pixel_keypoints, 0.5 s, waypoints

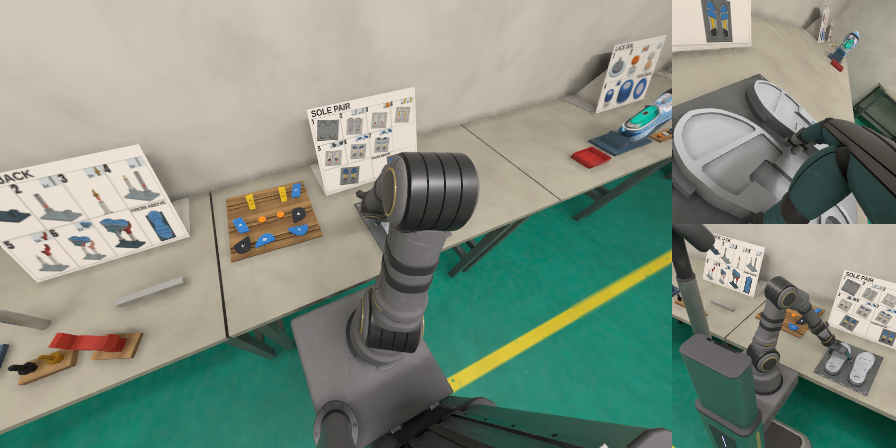R 182 -15 769, -3 44 90, 91 -35 20, 81, tips 12 -10 103, 18 89 104, 3 89 105. Base. Head -23 54. Camera 643, 0 -58 -81

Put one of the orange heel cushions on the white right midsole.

R559433438538485424562465441t500501500i500500500m500500500 B500500500
